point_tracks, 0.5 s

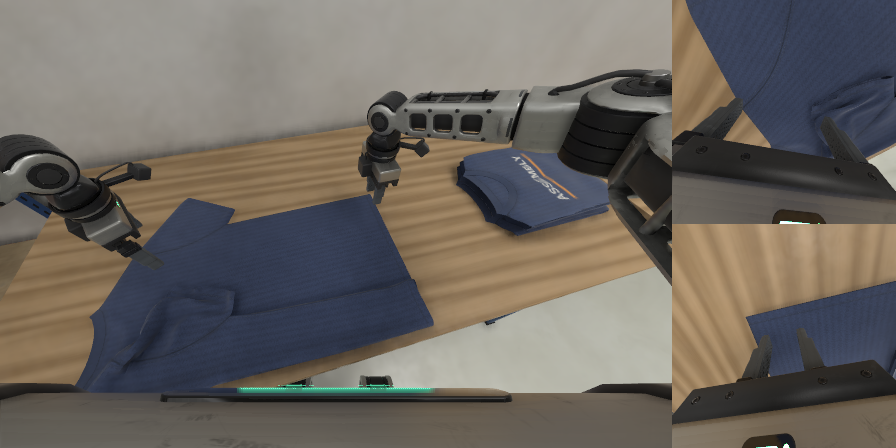R 97 -79 587, 1 58 81, 26 79 -56, 36. L -391 38 468, -4 54 84, 67 63 -38, 110. Base. Head 0 54. Camera 1314, 0 -58 -81
0: (380.1, 153.4, 0.490)
1: (369.2, 184.6, 0.603)
2: (376.8, 200.2, 0.572)
10: (93.5, 206.2, 0.368)
11: (155.0, 264.2, 0.444)
12: (132.0, 221.7, 0.493)
base: (0.000, 0.000, 0.000)
head: (0.000, 0.949)

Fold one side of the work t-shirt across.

0: (377.3, 154.7, 0.506)
1: (367.1, 184.9, 0.619)
2: (374.5, 200.0, 0.588)
10: (115.9, 177.2, 0.425)
11: (160.2, 230.0, 0.503)
12: (152.7, 201.9, 0.546)
